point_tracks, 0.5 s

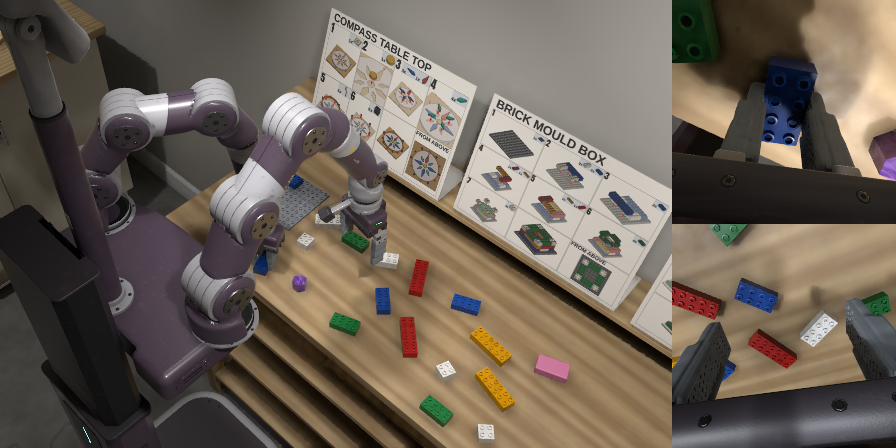R 56 40 1646, -2 66 75, -59 -61 52, 94. L -172 89 1831, -2 66 75, 94 27 -22, 31. Base. Camera 1448, 2 -66 -75
0: (363.6, 203.7, 1.556)
1: (377.2, 258.5, 1.616)
2: (345.0, 225.3, 1.675)
10: (260.3, 227.2, 1.741)
11: (272.9, 263.1, 1.826)
12: (253.4, 257.2, 1.837)
base: (0.000, 0.000, 0.000)

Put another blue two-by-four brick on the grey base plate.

0: (363.4, 203.6, 1.556)
1: (377.2, 258.4, 1.616)
2: (344.9, 225.3, 1.676)
10: (260.1, 224.6, 1.735)
11: (270.7, 260.2, 1.820)
12: (255.0, 255.4, 1.829)
